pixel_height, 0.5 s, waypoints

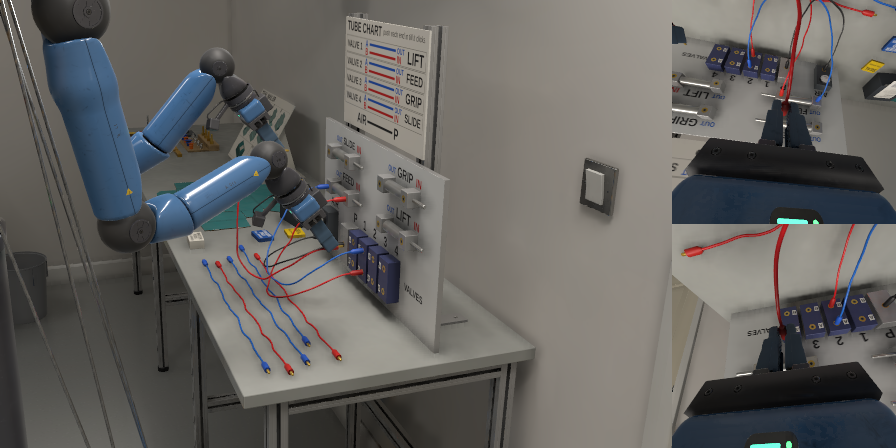R -5 545 1545, 54 82 19, -35 0 94, 10. L -130 389 1752, 54 82 20, -35 0 94, 11. Base. Camera 734, 1 31 95, 100 -2 0

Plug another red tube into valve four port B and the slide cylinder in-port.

R353274110501500499490 L284144346500500500489 B500500500
